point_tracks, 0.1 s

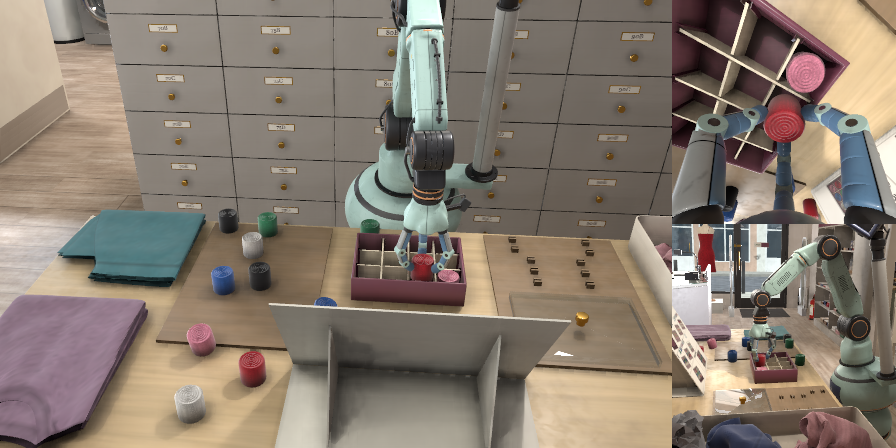R 179 77 1278, 1 85 52, -11 52 -85, 41, tips 0 -29 146, 26 15 146, -24 14 146. Base. Camera 822, -1 -85 -52
0: (425.5, 210.3, 1.215)
1: (421.2, 252.0, 1.304)
2: (421.5, 269.0, 1.252)
3: (0.000, -0.029, 0.146)
4: (0.026, 0.015, 0.146)
5: (-0.024, 0.014, 0.146)
base: (0.000, 0.000, 0.000)

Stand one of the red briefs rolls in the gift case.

0: (425.5, 214.8, 1.220)
1: (421.3, 258.1, 1.302)
2: (421.5, 271.1, 1.263)
3: (0.000, -0.020, 0.143)
4: (0.014, 0.009, 0.142)
5: (-0.014, 0.008, 0.142)
